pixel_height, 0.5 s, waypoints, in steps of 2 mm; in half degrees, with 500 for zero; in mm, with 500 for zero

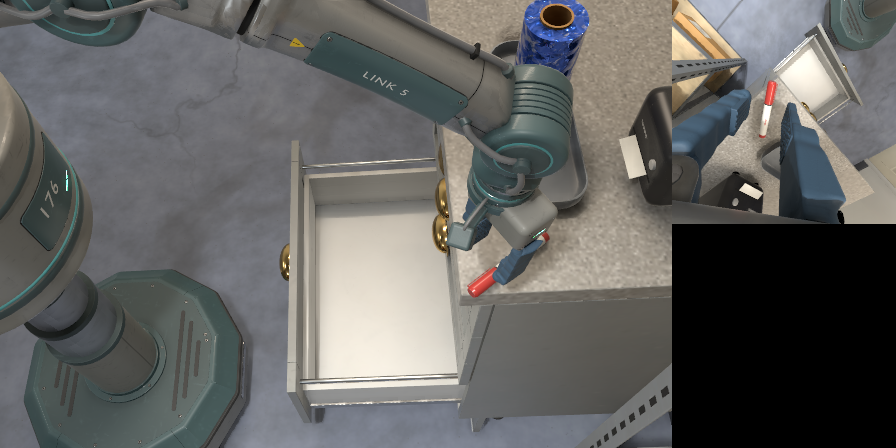R 112 735 377, -5 100 6, -56 -8 82, 41. Camera 1721, -7 87 48, 100 8 0

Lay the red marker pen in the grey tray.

R491242481501494499499
